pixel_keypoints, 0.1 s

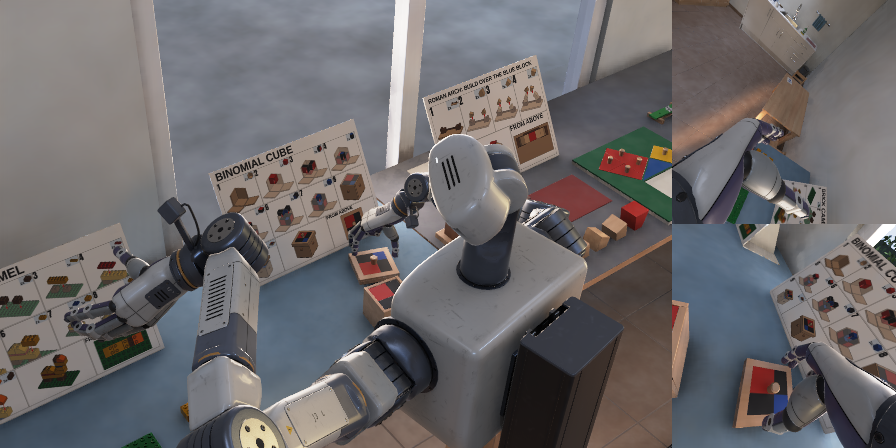R 97 66 2184, -1 78 62, -99 -10 10, 83, tips 15 -1 124, 24 96 126, 6 97 125, -10 40 66, -21 39 59. L -339 87 1264, -77 -9 63, 44 -79 43, 96, tips 15 12 123, 21 -106 124, 4 -106 125, -13 -107 122, -28 -104 102. Base. Camera 2225, 1 -78 -63

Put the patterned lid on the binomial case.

R540490504554549505521543504t500512500i500488500m500488500r500500501l500500500 L316607500 B500500500
